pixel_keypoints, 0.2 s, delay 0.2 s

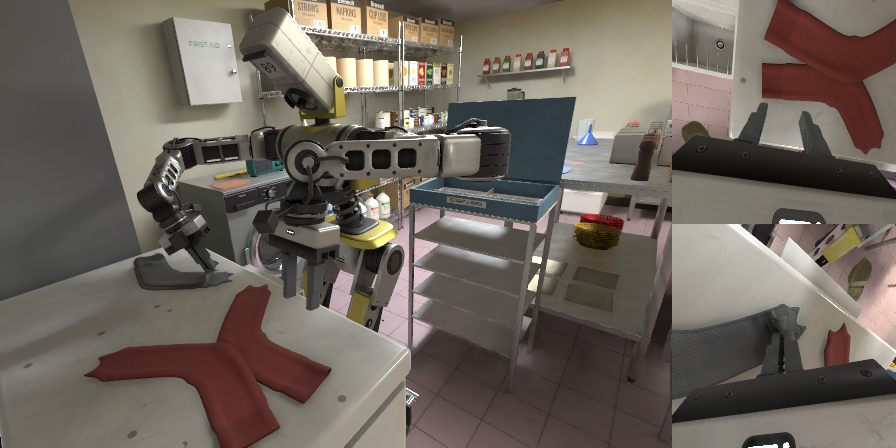R -329 106 861, 49 82 30, 87 -46 -17, 4. L -55 113 528, -5 97 22, -73 -19 66, 45. Base. Camera 1266, -6 -94 -34

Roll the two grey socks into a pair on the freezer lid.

R335505501365563500374553497 L467494500 B500500500
